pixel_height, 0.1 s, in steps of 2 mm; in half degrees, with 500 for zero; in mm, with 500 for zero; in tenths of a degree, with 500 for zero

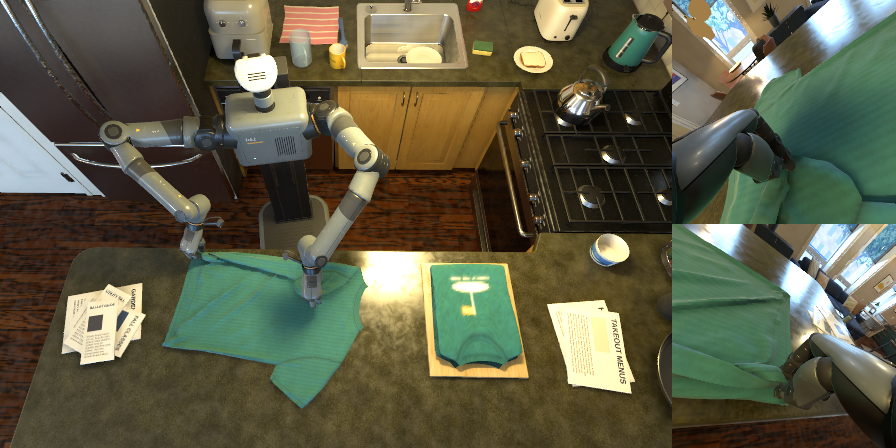R -536 1427 605, 0 100 0, -47 0 -88, 0, tips 16 37 124, 24 52 124, 6 50 126, -14 43 56. L -111 1416 431, 0 100 0, -5 0 100, 0, tips 12 -49 119, 23 -35 118, 6 -64 127, -13 -48 118. Base. Camera 1459, -1 89 46, 100 1 0

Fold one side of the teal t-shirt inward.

R199254016t507540478i498481490m500478486r500499500 L309296021t510473484i499510494m500519491r500500500 B500500500
